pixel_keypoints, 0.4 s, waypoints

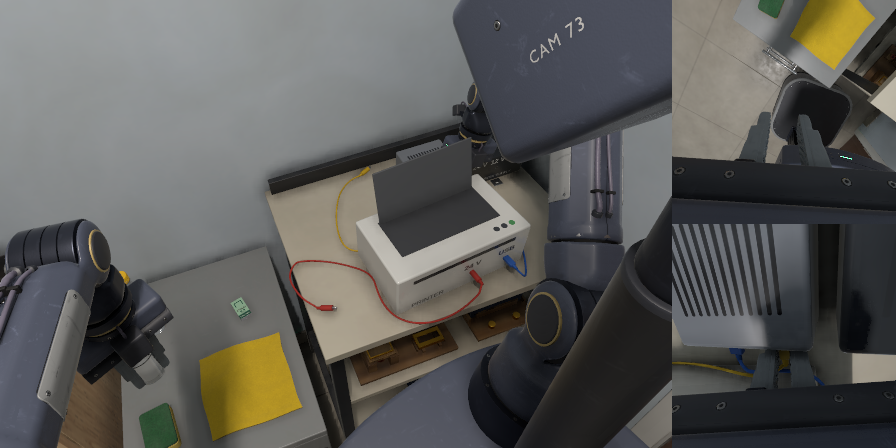R 277 -95 1111, -15 73 66, 94 -11 34, 11. L -244 187 616, 9 69 72, 66 -58 47, 27. Base. Camera 825, -9 -67 -74

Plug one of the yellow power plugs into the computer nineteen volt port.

R633371503611436505618435502 L272638501 B500500500
